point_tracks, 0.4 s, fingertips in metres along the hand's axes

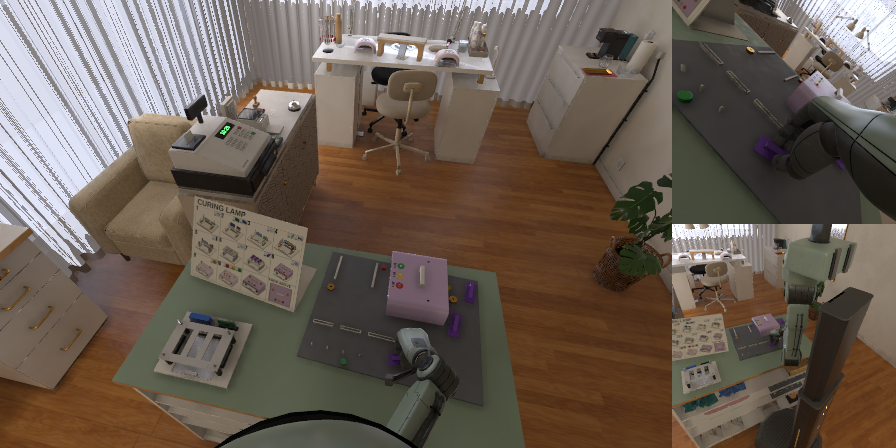R 197 390 954, 0 67 75, -2 -75 67, 13, tips 20 40 148, 30 72 149, 8 73 149, -13 48 79. Base. Camera 990, 0 -70 -72
0: (409.3, 339.8, 0.864)
1: (403.2, 361.9, 0.943)
2: (401.5, 350.4, 0.965)
3 thumb: (0.020, 0.040, 0.148)
4 index: (0.030, 0.072, 0.149)
5 middle: (0.008, 0.073, 0.149)
6 ring: (-0.013, 0.048, 0.079)
base: (0.000, 0.000, 0.000)

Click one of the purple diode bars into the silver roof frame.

0: (409.3, 339.8, 0.864)
1: (402.9, 359.5, 0.947)
2: (401.9, 352.6, 0.961)
3 thumb: (0.022, 0.062, 0.141)
4 index: (0.029, 0.061, 0.147)
5 middle: (0.007, 0.061, 0.146)
6 ring: (-0.013, 0.049, 0.076)
